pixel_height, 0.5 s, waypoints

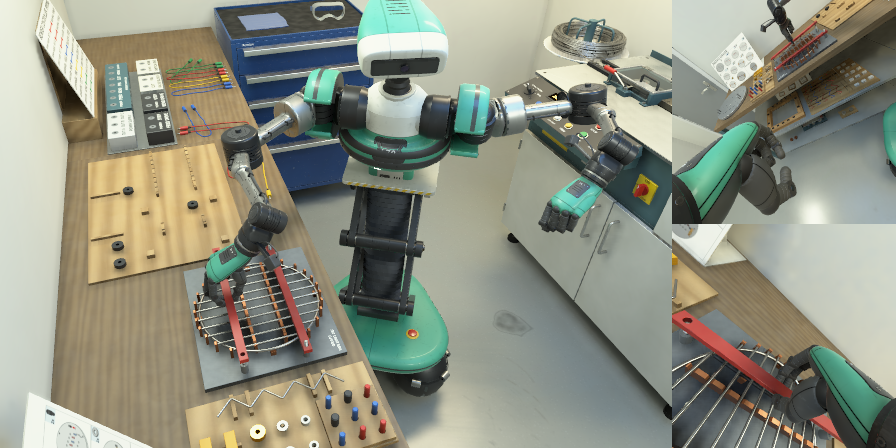R -227 896 852, -2 100 6, -94 0 -34, 13, tips 16 33 124, 24 60 125, 7 60 125, -10 43 56, -22 42 51. L 516 802 987, -1 100 -1, 86 1 50, 5, tips 18 -32 106, 18 -61 108, 6 -44 74, -10 -41 66, -22 -39 59. Base. Camera 965, 1 63 78, 100 -1 0

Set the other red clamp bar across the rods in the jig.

R228300058500500500487t501520493i498490497m499490496r500500500l501500500 L553229163500500500501t500501500i500501500m500500500r500500500l500500499 B500500500
